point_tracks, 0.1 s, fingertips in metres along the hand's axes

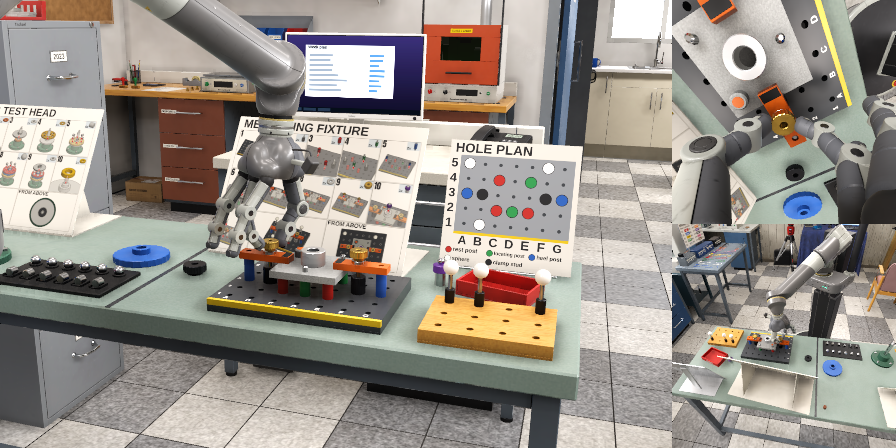R -115 22 1277, -8 98 20, -74 8 -66, 23, tips 0 -25 176, 30 95 176, 0 22 178, -30 94 176. Base. Camera 440, 1 -97 -26
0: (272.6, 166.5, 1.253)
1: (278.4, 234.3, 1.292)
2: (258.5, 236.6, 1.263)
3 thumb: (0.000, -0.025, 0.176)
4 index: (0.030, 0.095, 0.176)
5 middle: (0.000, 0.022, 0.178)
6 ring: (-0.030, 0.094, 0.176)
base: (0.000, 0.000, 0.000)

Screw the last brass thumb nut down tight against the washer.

0: (272.1, 166.6, 1.253)
1: (274.5, 234.8, 1.287)
2: (261.6, 236.5, 1.267)
3 thumb: (0.000, -0.003, 0.167)
5 middle: (0.000, -0.009, 0.164)
